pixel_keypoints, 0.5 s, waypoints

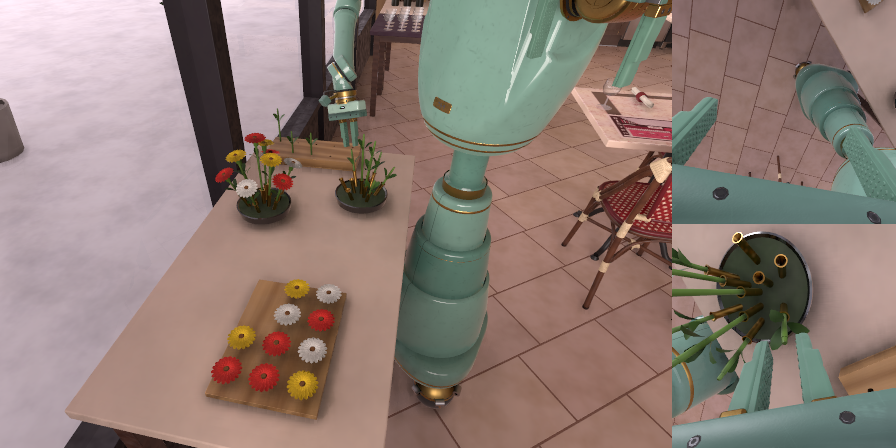R 46 -253 1251, 13 96 27, -82 -5 58, 22. L 295 -200 492, 0 77 63, -49 -55 68, 110. Base. Camera 1551, 0 -77 -63

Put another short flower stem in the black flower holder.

R476300543482355576472351571 L782108500
